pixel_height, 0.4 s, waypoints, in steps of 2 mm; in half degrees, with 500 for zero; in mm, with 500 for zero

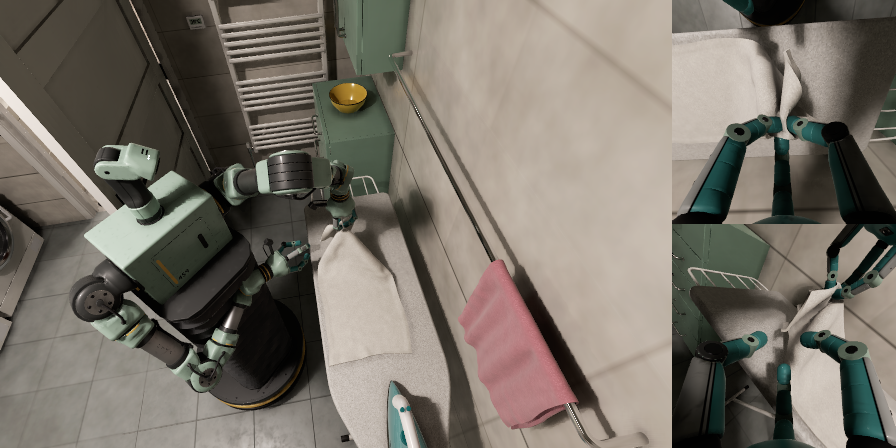R -161 1021 656, 72 20 67, 68 0 -73, 44, tips 0 -30 147, 26 15 146, -26 15 147. L -23 951 708, 0 100 0, -59 0 81, 4, tips 0 10 145, 7 -4 145, -9 -9 141. Camera 2005, -4 80 60, 100 4 0

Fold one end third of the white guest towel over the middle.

R308245491500500500501t500500500i500500500m500500500 L341224526500499500511t500477485i472517476m517514486
